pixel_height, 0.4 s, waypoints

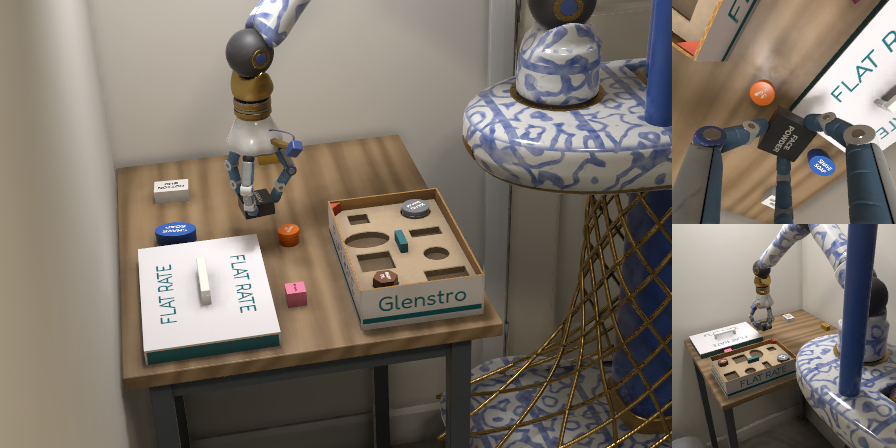R -169 871 1626, -3 100 -2, -95 -4 -32, 49, tips 0 -28 145, 31 16 146, -30 17 146. Base. Camera 959, -2 50 87, 100 5 0

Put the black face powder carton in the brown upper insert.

R313204111495510503485t500503500i490498498m509497498 B500500500
